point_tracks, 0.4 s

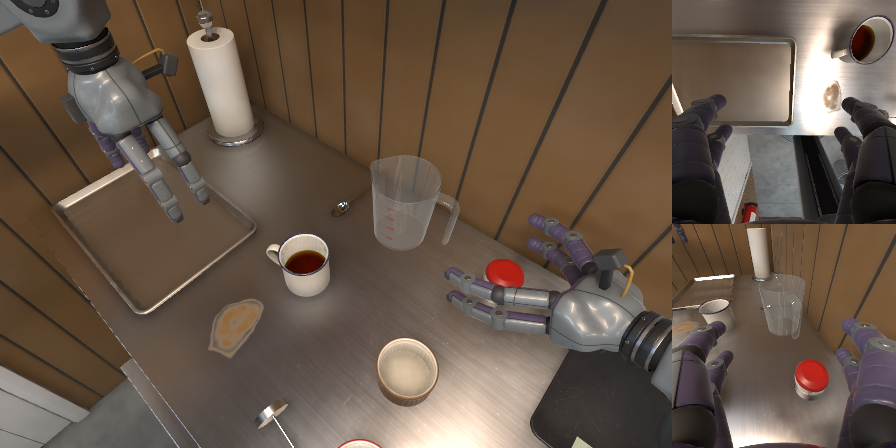R 237 51 567, -50 -38 78, 83 -44 33, 147, tips 22 -83 176, 22 83 176, -22 83 176, -22 -83 176. L -267 -72 583, 5 63 77, 73 51 -46, 147, tips 22 83 176, 22 -83 176, -22 -83 176, -22 83 176. Camera 1517, -4 -64 -77
0: (581.5, 303.1, 0.474)
1: (456.6, 287.4, 0.540)
2: (537.6, 232.5, 0.594)
3: (0.022, -0.083, 0.176)
4: (0.022, 0.083, 0.176)
5: (-0.022, 0.083, 0.176)
6: (-0.022, -0.083, 0.176)
10: (117.3, 104.4, 0.490)
11: (186.6, 201.6, 0.544)
12: (128.4, 150.7, 0.621)
13: (0.022, 0.083, 0.176)
14: (0.022, -0.083, 0.176)
15: (-0.022, -0.083, 0.176)
16: (-0.022, 0.083, 0.176)

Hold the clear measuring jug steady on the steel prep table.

0: (581.5, 298.4, 0.479)
1: (465.9, 279.1, 0.550)
2: (530.4, 234.7, 0.595)
3: (0.022, -0.070, 0.176)
4: (0.022, 0.064, 0.176)
5: (-0.022, 0.064, 0.176)
6: (-0.022, -0.064, 0.176)
10: (119.0, 111.7, 0.491)
11: (189.6, 205.0, 0.543)
12: (142.7, 155.8, 0.626)
13: (0.022, 0.079, 0.175)
14: (0.022, -0.079, 0.176)
15: (-0.022, -0.079, 0.176)
16: (-0.022, 0.079, 0.176)
